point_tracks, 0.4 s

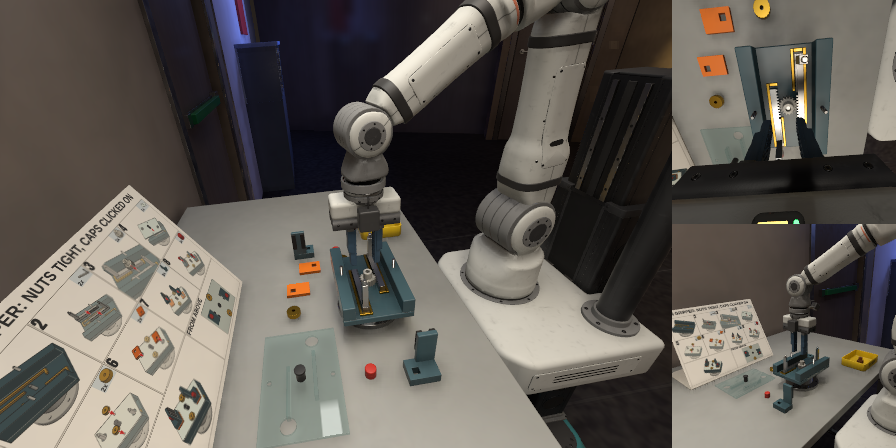R 51 57 567, 6 86 51, 99 -12 9, 31. Base. Camera 474, -6 -86 -51
0: (362.4, 194.4, 0.506)
1: (349.7, 256.7, 0.565)
2: (377.2, 253.0, 0.569)
base: (0.000, 0.000, 0.000)

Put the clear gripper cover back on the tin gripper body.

0: (327.4, 206.4, 0.434)
1: (317.4, 276.5, 0.492)
2: (349.2, 271.9, 0.497)
